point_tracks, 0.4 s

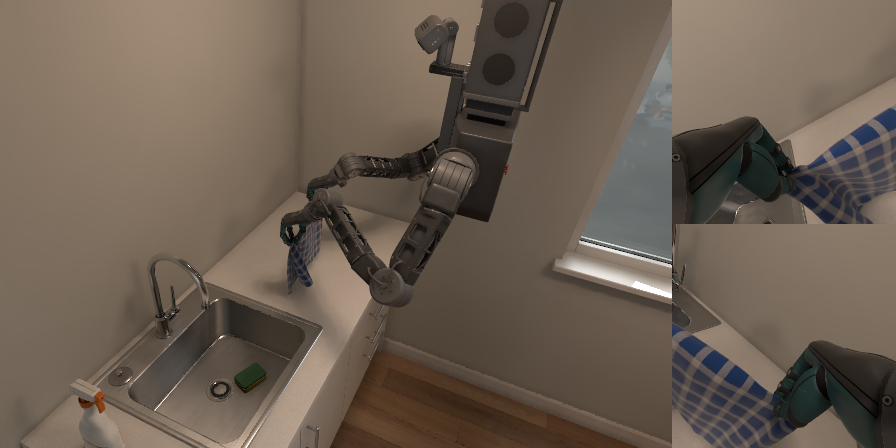R -81 -74 1731, -15 81 56, -96 -27 13, 1, tips 14 33 124, 21 49 125, 5 50 126, -13 47 122. L -150 52 1530, -15 82 56, 96 26 -13, 0, tips 15 -34 124, 22 -49 125, 3 -49 126, -12 -47 122. Base. Camera 2060, 6 -83 -55
0: (318.2, 176.8, 1.664)
1: (316.7, 204.6, 1.730)
2: (311.5, 203.1, 1.733)
3: (0.014, 0.033, 0.124)
4: (0.021, 0.049, 0.125)
5: (0.005, 0.050, 0.126)
6: (-0.013, 0.047, 0.122)
10: (294.4, 209.0, 1.463)
11: (293.9, 239.1, 1.529)
12: (288.3, 237.6, 1.531)
13: (0.015, -0.034, 0.124)
14: (0.022, -0.049, 0.125)
15: (0.003, -0.049, 0.126)
16: (-0.012, -0.047, 0.122)
base: (0.000, 0.000, 0.000)

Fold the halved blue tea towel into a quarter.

0: (321.8, 176.5, 1.652)
1: (320.1, 204.3, 1.719)
2: (315.5, 202.5, 1.724)
3: (0.018, 0.060, 0.113)
4: (0.019, 0.033, 0.118)
5: (0.005, 0.041, 0.121)
6: (-0.013, 0.048, 0.122)
10: (286.4, 207.9, 1.452)
11: (286.1, 238.2, 1.518)
12: (281.0, 236.2, 1.523)
13: (0.018, -0.061, 0.113)
14: (0.019, -0.032, 0.117)
15: (0.005, -0.039, 0.121)
16: (-0.012, -0.048, 0.122)
